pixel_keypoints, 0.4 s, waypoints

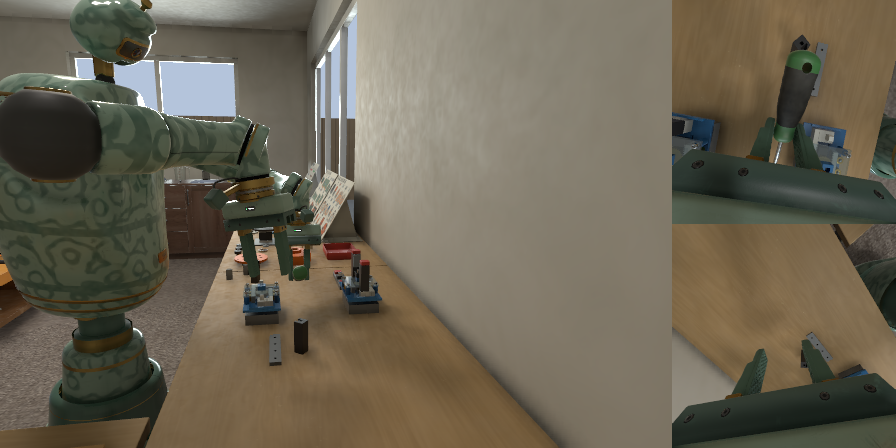R -113 75 689, 16 98 15, -94 10 34, 49. L -89 124 978, 4 99 -14, -99 2 -14, 26. Base. Camera 1216, 1 -98 -20

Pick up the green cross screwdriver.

R416420550458503593419525542 L452463556448525520456525516 B500500500
